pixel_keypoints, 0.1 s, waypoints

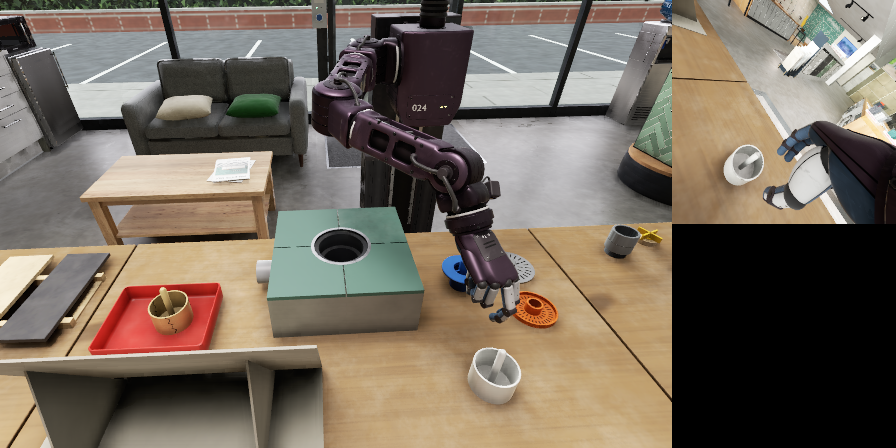R 224 116 547, 1 82 58, 44 52 -74, 40, tips 12 13 105, 20 65 105, 5 66 105, -9 34 55, -18 33 50. Base. Camera 567, -1 -82 -57

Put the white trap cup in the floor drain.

R690549490654623488682661492t500500500i500500500m500500500r500500500l501500499 B500501500
